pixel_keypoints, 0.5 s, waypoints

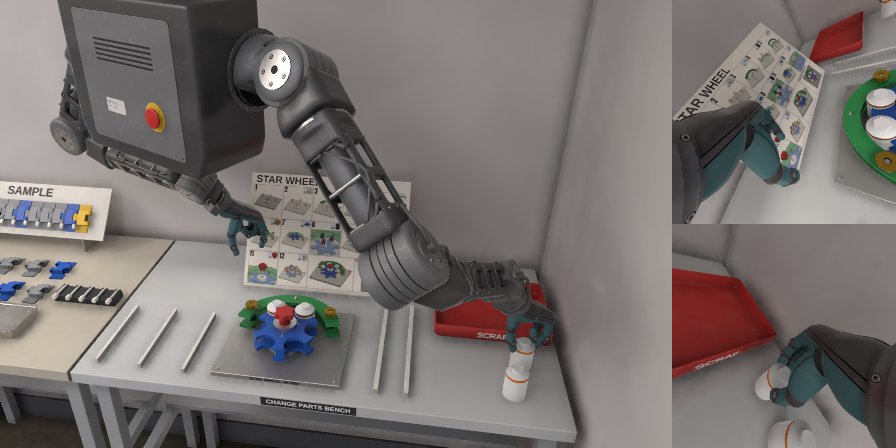R 399 252 1217, 1 88 48, 93 -18 32, 38, tips 16 19 124, 24 72 125, 6 73 125, -10 40 63. L -213 56 1411, 0 88 48, -84 26 -47, 34, tips 15 -13 125, 15 -81 126, 6 -44 74, -10 -40 66. Base. Camera 860, 0 -88 -48

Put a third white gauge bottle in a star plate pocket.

R659566483642641486659634482t500514498i499493499m500492498r500501494 L409467500405537501422529498t500500500i500500500m500500500r500500500 B499501500
